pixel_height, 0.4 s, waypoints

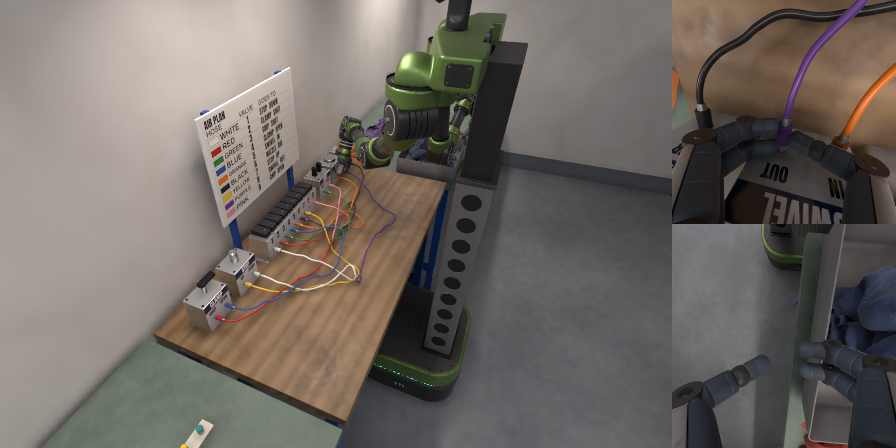R 652 866 1682, -4 99 -16, -97 0 25, 27, tips 0 -22 129, 12 21 131, -12 21 130. L 12 930 1567, -4 98 21, -38 18 -91, 8, tips 0 12 128, 12 -13 131, -12 -13 130. Base. Camera 969, -2 62 78, 100 3 0

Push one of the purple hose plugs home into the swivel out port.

R473145103500500500501t500500500i500500500m500500500 L344173038499500499506t500503500i500497500m500497500 B500500500
